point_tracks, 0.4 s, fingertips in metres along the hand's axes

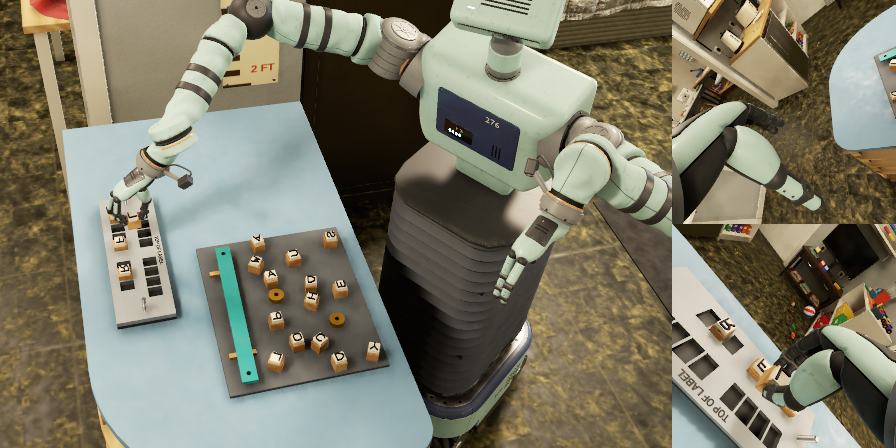R -399 -13 1664, -7 69 72, -92 23 -31, 20, tips 13 22 104, 17 55 105, 3 56 105. L 278 80 1301, -8 69 72, 63 -53 57, 81, tips 13 10 103, 18 -89 104, 3 -90 105. Base. Camera 1308, 8 -69 -72
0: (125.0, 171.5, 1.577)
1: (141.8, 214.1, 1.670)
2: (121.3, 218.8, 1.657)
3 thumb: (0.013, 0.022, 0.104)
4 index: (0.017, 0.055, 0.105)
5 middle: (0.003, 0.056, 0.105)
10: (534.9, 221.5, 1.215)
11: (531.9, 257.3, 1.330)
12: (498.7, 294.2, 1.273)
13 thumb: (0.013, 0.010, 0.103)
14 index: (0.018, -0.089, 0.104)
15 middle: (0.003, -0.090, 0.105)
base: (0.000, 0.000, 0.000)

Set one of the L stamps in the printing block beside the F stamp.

0: (109.0, 176.6, 1.598)
1: (122.6, 219.4, 1.688)
2: (109.2, 221.4, 1.681)
3 thumb: (0.015, 0.042, 0.097)
4 index: (0.017, 0.040, 0.101)
5 middle: (0.004, 0.049, 0.102)
10: (534.8, 221.7, 1.215)
11: (531.8, 257.5, 1.330)
12: (498.6, 294.5, 1.273)
